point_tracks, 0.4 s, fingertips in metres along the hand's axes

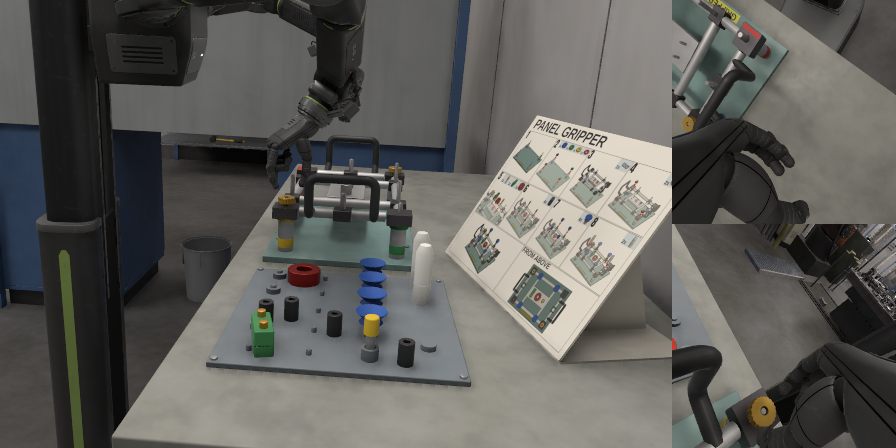R -84 -74 1080, -2 96 29, -93 9 -34, 22, tips 13 14 105, 13 62 105, 6 37 62, -8 34 55, -18 32 50. L 25 -289 1573, 20 48 85, 6 -87 48, 32, tips 12 -17 104, 20 -61 106, 5 -62 105, -8 -34 55, -18 -33 50. Base. Camera 364, 5 -96 -28
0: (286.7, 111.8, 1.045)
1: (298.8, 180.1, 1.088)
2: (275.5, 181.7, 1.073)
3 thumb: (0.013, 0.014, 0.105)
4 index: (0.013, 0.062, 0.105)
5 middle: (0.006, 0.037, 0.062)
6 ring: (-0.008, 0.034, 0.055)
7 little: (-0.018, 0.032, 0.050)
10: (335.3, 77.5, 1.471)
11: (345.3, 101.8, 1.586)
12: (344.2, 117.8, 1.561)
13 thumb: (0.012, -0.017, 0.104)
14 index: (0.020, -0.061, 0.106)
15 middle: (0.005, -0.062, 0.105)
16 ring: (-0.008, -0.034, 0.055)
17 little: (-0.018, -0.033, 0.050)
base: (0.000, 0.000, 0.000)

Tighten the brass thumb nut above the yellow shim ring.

0: (287.5, 116.4, 1.047)
1: (297.8, 184.9, 1.088)
2: (273.8, 185.9, 1.073)
4 index: (0.013, 0.064, 0.105)
5 middle: (0.005, 0.037, 0.062)
6 ring: (-0.008, 0.033, 0.056)
7 little: (-0.017, 0.032, 0.049)
